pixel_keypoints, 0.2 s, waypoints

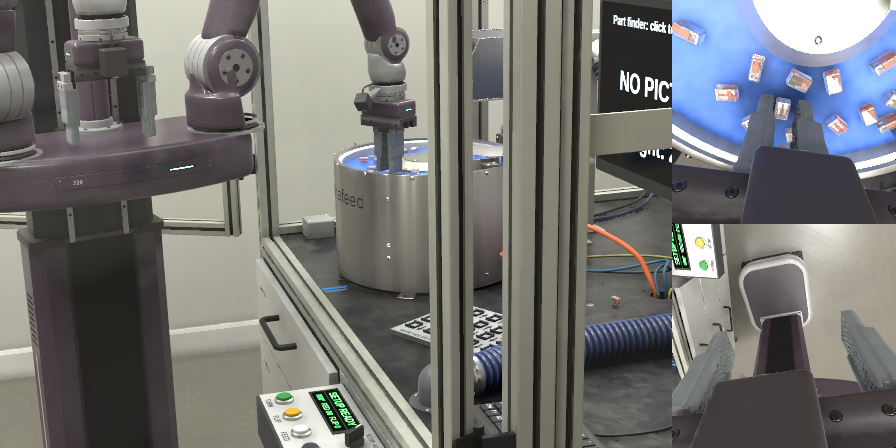R -302 -125 1508, 3 96 27, -88 16 -46, 94. L 99 -109 2070, 3 96 27, 72 16 -67, 19. Base. Camera 673, -4 -96 -27

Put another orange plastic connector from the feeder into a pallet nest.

R268227500316353500235368500 L550316500 B500500500
